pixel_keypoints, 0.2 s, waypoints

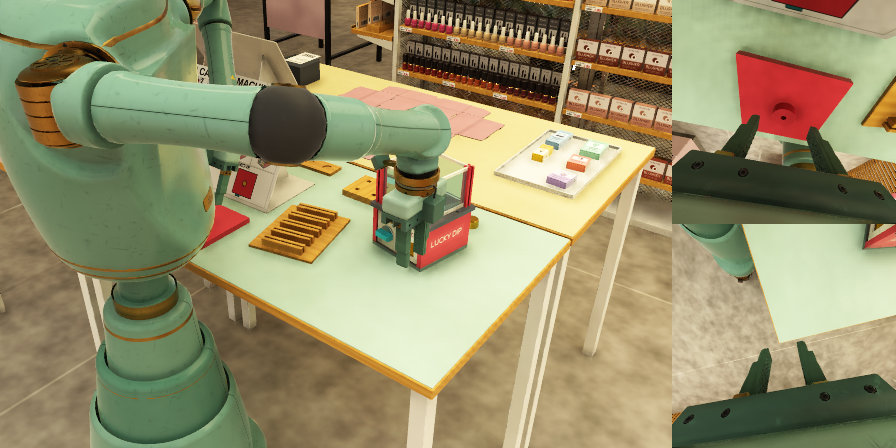R 122 46 1095, 0 86 52, 65 -40 65, 37. L -301 -67 1576, -25 95 21, 78 32 -53, 66. Base. Camera 831, 0 -85 -52

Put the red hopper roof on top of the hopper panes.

R578444500 L381388501 B500500500
